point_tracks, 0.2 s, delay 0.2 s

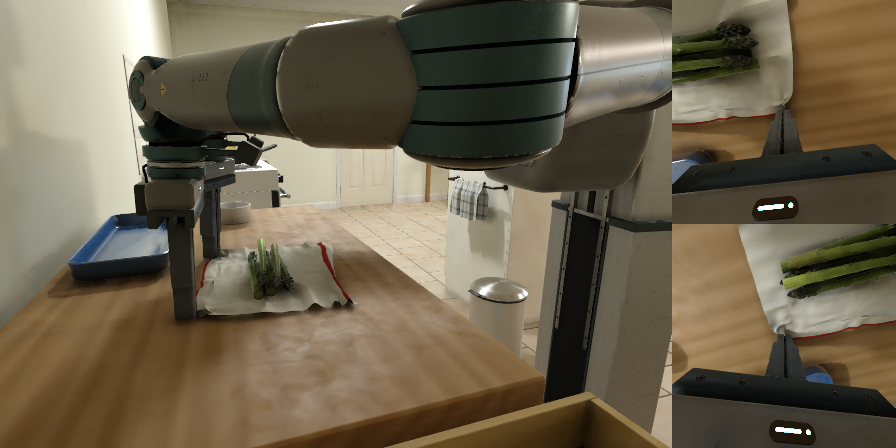R -228 49 731, -3 97 23, -15 23 -96, 2. L -191 105 504, -3 97 23, 23 23 -94, 2. Base. Camera 235, -2 -97 -24
0: (208.0, 184.8, 0.703)
1: (213.4, 248.0, 0.742)
2: (208.0, 251.5, 0.721)
10: (178.9, 213.4, 0.476)
11: (183.6, 309.7, 0.494)
12: (185.7, 302.3, 0.515)
base: (0.000, 0.000, 0.000)

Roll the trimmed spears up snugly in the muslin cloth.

0: (208.1, 187.1, 0.704)
1: (213.7, 250.0, 0.743)
2: (208.0, 253.7, 0.721)
10: (179.4, 216.0, 0.478)
11: (184.0, 312.2, 0.495)
12: (186.2, 304.4, 0.516)
